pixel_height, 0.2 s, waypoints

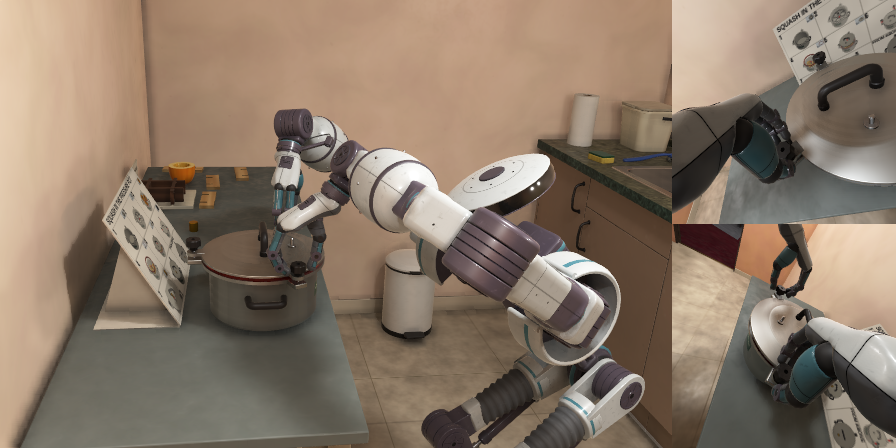R -103 586 1632, -1 100 0, -20 0 -98, 39, tips 22 28 153, 34 87 154, 9 88 155. L -62 584 1336, 0 100 2, 95 -1 31, 39, tips 21 -28 153, 34 -88 154, 9 -87 154. Base. Camera 762, 1 34 94, 100 -4 0

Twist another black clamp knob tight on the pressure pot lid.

R287217176500454499494t500505500i500496500m500494500 L297263177499453500493t500494500i500505500m500505500 B499500500
